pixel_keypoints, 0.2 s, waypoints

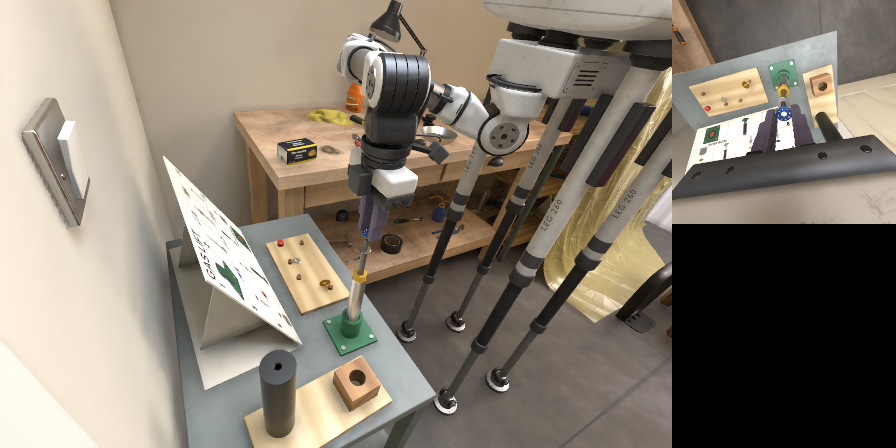R 56 7 521, -9 80 59, 44 56 -70, 21. Camera 593, 9 -80 -59

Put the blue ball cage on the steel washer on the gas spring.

R543415514529507499534517527
